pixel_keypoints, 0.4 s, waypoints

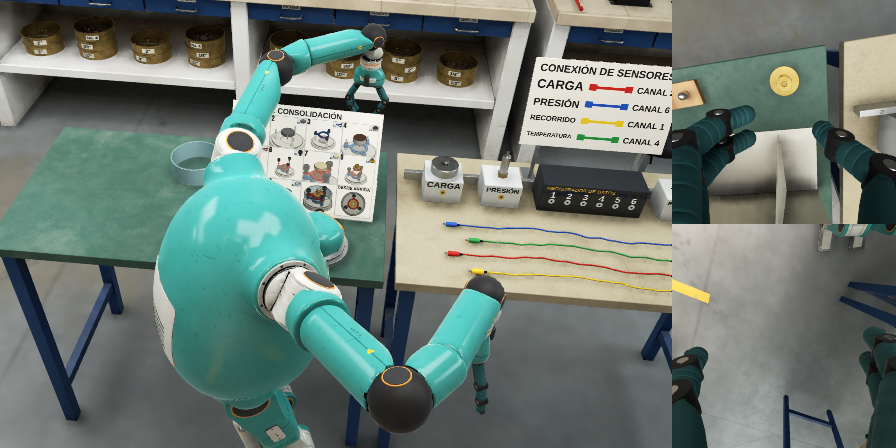R 248 301 1336, -5 75 66, -38 -63 68, 126, tips 0 -75 146, 12 74 147, -12 74 147. L 89 -340 2014, -6 75 66, 96 22 -17, 48, tips 0 33 146, 12 -32 146, -12 -32 146. Base. Camera 1260, 4 -75 -66

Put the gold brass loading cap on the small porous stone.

R634667500i500500500m500500500 L529324540537377538516371538t500500499i500500500m500500500 B500500500
